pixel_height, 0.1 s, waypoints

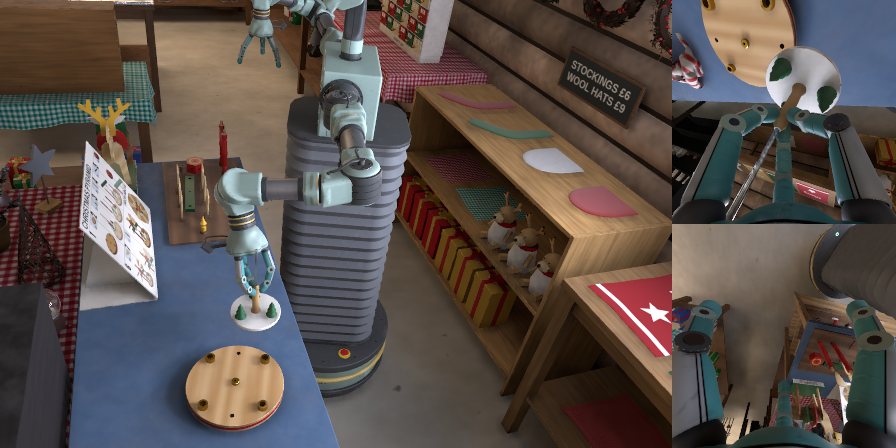R -210 727 2008, 0 100 0, 0 0 -100, 142, tips 0 -82 147, 71 41 147, -71 41 147. L -98 880 930, 24 91 -34, -52 41 75, 10, tips 0 12 145, 12 -7 146, -11 -7 146. Base. Camera 1066, 6 59 81, 99 -10 0

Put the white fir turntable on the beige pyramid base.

R259057339i500500500m500500500 L242316183498506500490t500485492i476513483m524512483 B500500500
